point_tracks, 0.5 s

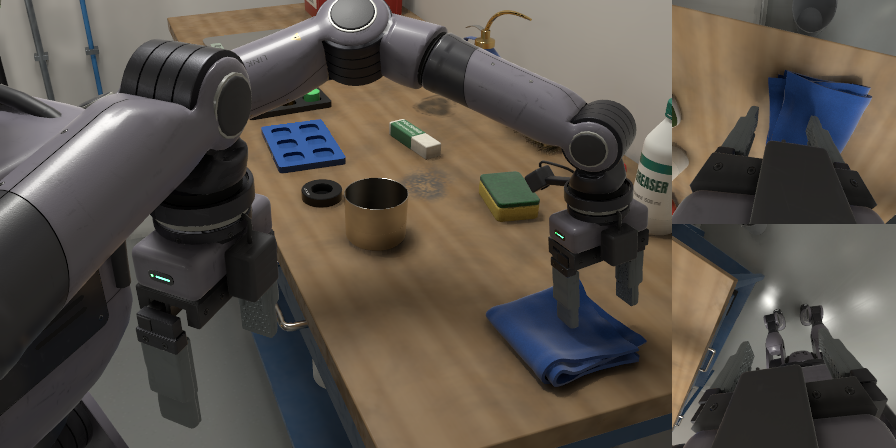R -85 101 550, 2 85 53, -45 48 -75, 94. L 302 91 855, 16 86 48, -93 30 -22, 70. Camera 1464, -2 -85 -53
0: (203.0, 221.8, 0.486)
1: (261.0, 314.3, 0.593)
2: (174.4, 410.2, 0.507)
10: (597.1, 210.8, 0.798)
11: (563.2, 313.9, 0.846)
12: (629.4, 289.1, 0.865)

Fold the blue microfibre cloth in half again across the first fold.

0: (203.0, 221.6, 0.486)
1: (260.9, 314.2, 0.593)
2: (174.4, 410.0, 0.507)
10: (614.2, 176.5, 0.778)
11: (576.9, 283.4, 0.826)
12: (644.2, 259.4, 0.846)
